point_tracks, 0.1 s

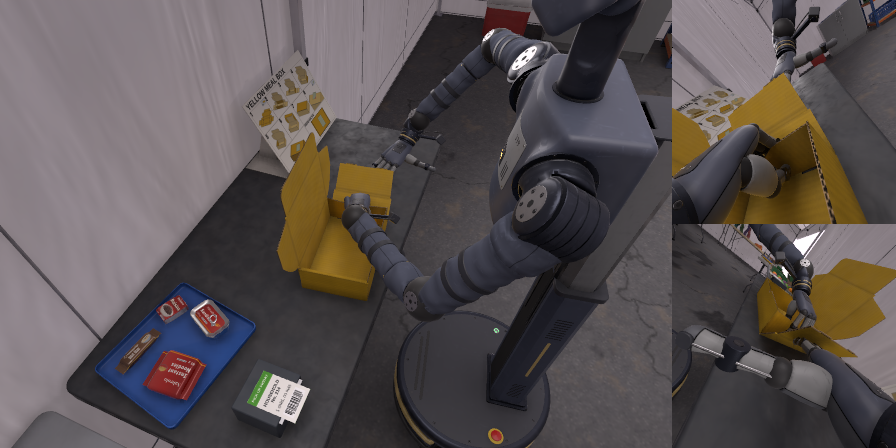R 189 -139 1435, -14 80 58, -63 38 -68, 96, tips 123 4 34, 30 141 99, 5 152 103, -18 145 97, -38 123 85. L 85 -22 1333, 7 44 90, -7 90 -43, 0, tips 14 -46 120, 26 -58 127, 4 -59 130, -11 -58 122, -25 -66 110. Base. Camera 1759, -3 -68 -73
0: (399.6, 149.3, 1.366)
1: (400.5, 176.3, 1.475)
2: (381.7, 187.1, 1.396)
3: (0.123, 0.004, 0.034)
4: (0.030, 0.141, 0.099)
5: (0.005, 0.152, 0.103)
6: (-0.018, 0.145, 0.097)
7: (-0.038, 0.123, 0.085)
10: (362.1, 196.9, 1.225)
11: (362.3, 218.7, 1.328)
12: (362.5, 212.9, 1.337)
13: (0.014, -0.046, 0.120)
14: (0.026, -0.058, 0.127)
15: (0.004, -0.059, 0.130)
16: (-0.011, -0.058, 0.122)
17: (-0.025, -0.066, 0.110)
base: (0.000, 0.000, 0.000)

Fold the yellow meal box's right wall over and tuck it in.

0: (395.5, 146.3, 1.362)
1: (395.9, 174.2, 1.470)
2: (378.7, 185.0, 1.387)
4: (0.022, 0.148, 0.090)
5: (0.004, 0.151, 0.105)
10: (362.3, 198.6, 1.226)
11: (362.5, 219.9, 1.330)
12: (362.8, 214.2, 1.339)
13: (0.016, -0.059, 0.115)
14: (0.024, -0.053, 0.125)
15: (0.005, -0.050, 0.126)
16: (-0.011, -0.057, 0.122)
